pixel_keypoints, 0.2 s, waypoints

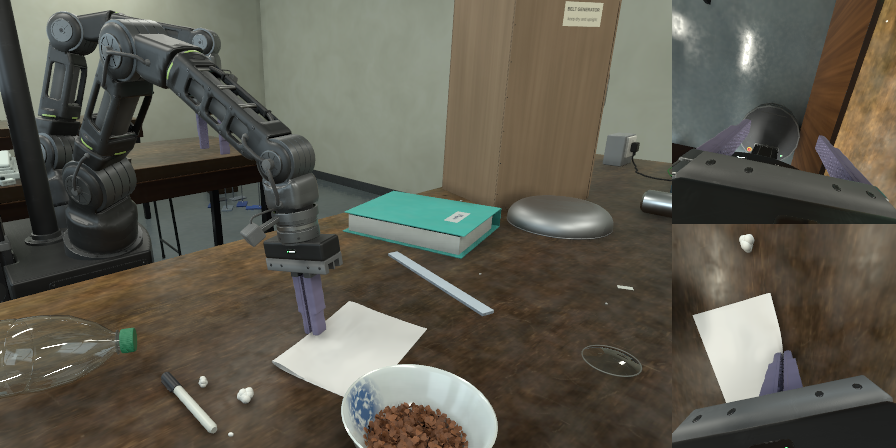R -33 158 729, 15 96 23, -83 -1 56, 4. L -328 -208 1251, 1 95 32, 65 24 -72, 110. Camera 399, -1 -95 -32

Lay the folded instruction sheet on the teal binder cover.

R459539509482647501473647498 L374315500390388500368380500
